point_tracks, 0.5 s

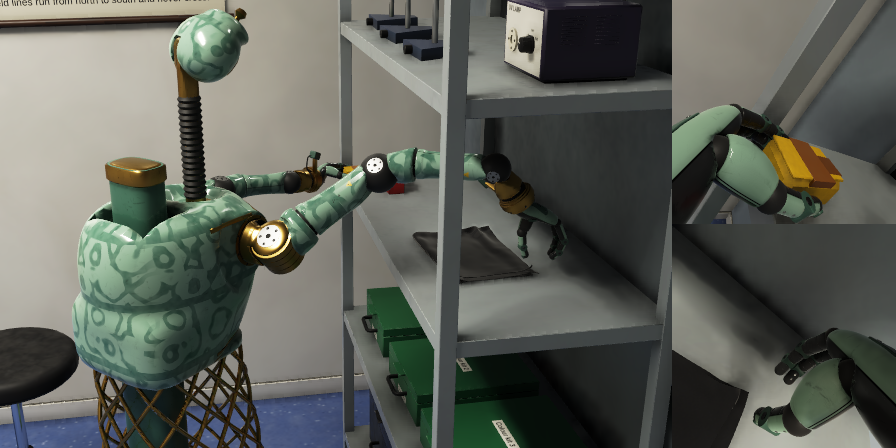R 382 53 1627, 1 91 41, 100 -3 5, 36, tips 13 15 104, 18 64 105, 3 64 105. L 44 -130 2238, 97 10 21, 16 34 -93, 54, tips 13 -4 105, 18 -72 106, 4 -69 105. Camera 665, -1 -94 -34
0: (543.2, 192.2, 1.578)
1: (522.7, 251.6, 1.626)
2: (552.3, 250.6, 1.629)
3: (0.013, 0.015, 0.104)
4: (0.018, 0.064, 0.105)
5: (0.003, 0.064, 0.105)
10: (306.4, 167.8, 2.213)
11: (354.4, 177.0, 2.204)
12: (349.3, 168.8, 2.272)
13: (0.013, -0.004, 0.105)
14: (0.018, -0.072, 0.106)
15: (0.004, -0.069, 0.105)

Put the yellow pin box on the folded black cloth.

0: (543.2, 192.2, 1.578)
1: (522.7, 251.6, 1.626)
2: (552.3, 250.5, 1.629)
3: (0.012, 0.015, 0.104)
10: (306.4, 167.7, 2.213)
11: (354.2, 176.6, 2.206)
12: (349.4, 169.0, 2.270)
13: (0.013, -0.003, 0.105)
14: (0.018, -0.063, 0.106)
15: (0.003, -0.066, 0.105)
